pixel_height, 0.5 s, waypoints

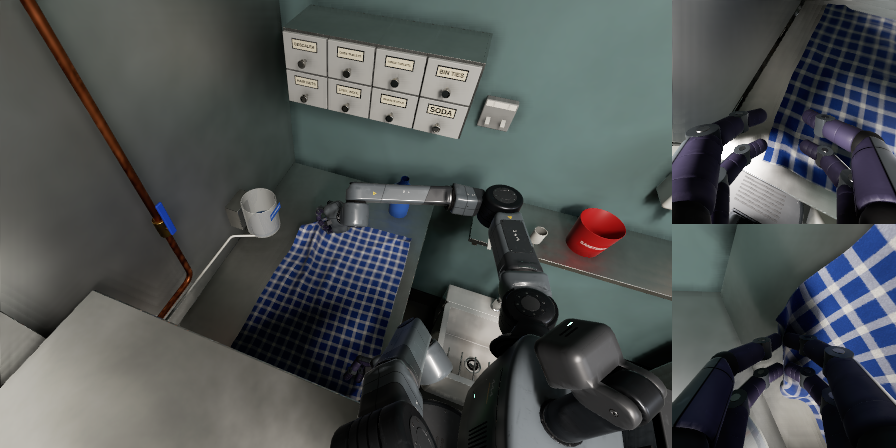R -26 996 851, -37 72 58, 40 69 -61, 0, tips 22 -10 177, 22 8 177, -22 9 177, -22 -9 178. L 67 1017 248, -61 79 -3, -3 2 100, 44, tips 22 32 176, 22 -31 176, -22 -32 176, -22 32 176. Camera 1078, 1 77 64, 100 -1 0

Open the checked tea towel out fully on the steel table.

R328228041480500488501t500528485i500461476m500461476r500539476 L354389061500500500501t500500500i500501499m500500500r500500501
